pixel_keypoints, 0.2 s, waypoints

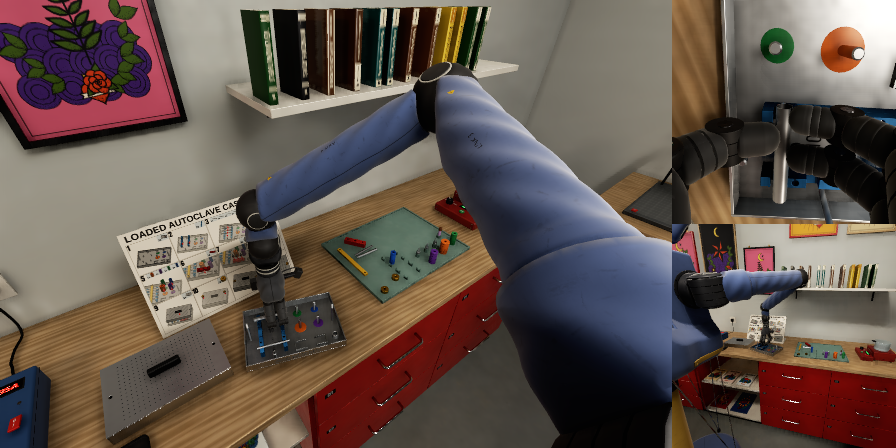R -169 257 874, 0 81 59, 28 56 -77, 5, tips 0 -14 159, 15 13 160, -15 13 160. Base. Camera 755, 0 -81 -59

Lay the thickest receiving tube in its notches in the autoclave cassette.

R435590499439626503441641495t500496500i500504500m500504500 B500500500
